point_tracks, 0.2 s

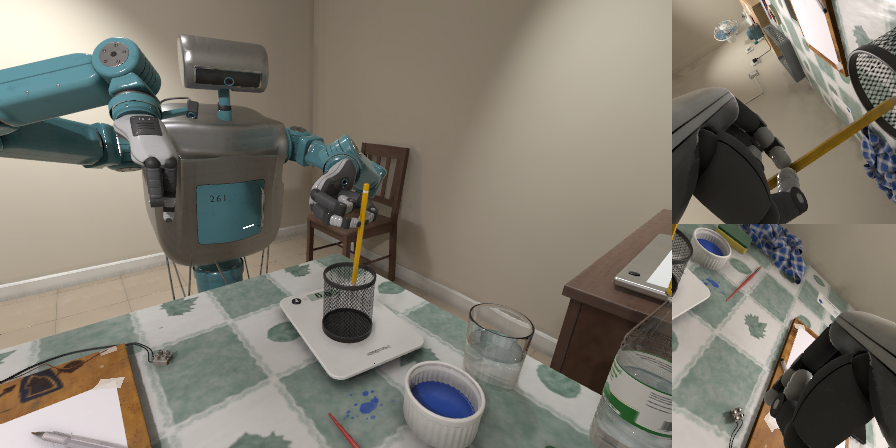R -245 -15 468, -3 95 32, 54 29 -79, 0, tips 21 44 80, 17 47 124, 6 44 74. L 39 0 451, 58 51 -63, 79 -16 59, 0, tips 18 -36 106, 19 -53 108, 6 -45 63. Camera 346, 3 -95 -32
0: (153.4, 126.1, 0.430)
1: (164.7, 210.9, 0.476)
2: (166.5, 214.5, 0.460)
3: (0.021, 0.044, 0.080)
4: (0.017, 0.047, 0.124)
5: (0.006, 0.044, 0.074)
10: (315.9, 185.5, 0.527)
11: (368.3, 221.7, 0.456)
12: (357.7, 224.0, 0.445)
13: (0.018, -0.036, 0.106)
14: (0.019, -0.053, 0.108)
15: (0.006, -0.045, 0.063)

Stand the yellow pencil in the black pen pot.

3: (0.021, 0.045, 0.081)
4: (0.017, 0.048, 0.125)
10: (317.2, 207.0, 0.536)
11: (368.7, 245.6, 0.466)
12: (358.4, 248.6, 0.454)
13: (0.018, -0.041, 0.104)
14: (0.020, -0.048, 0.105)
15: (0.006, -0.044, 0.064)
